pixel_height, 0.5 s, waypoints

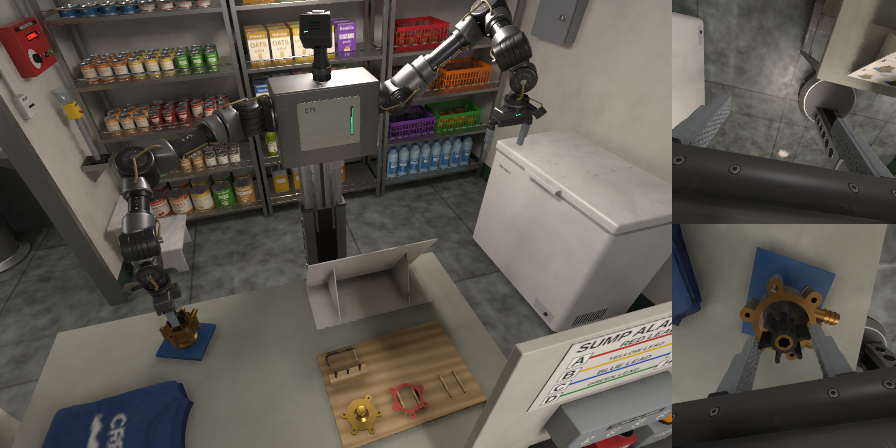R -525 879 666, 0 100 0, -40 0 91, 55. L 524 541 1053, 0 100 0, -97 0 -26, 110. Base. Camera 1023, -2 63 78, 100 4 0

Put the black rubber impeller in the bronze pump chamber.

R173315139500500500490 L503143482 B500500500
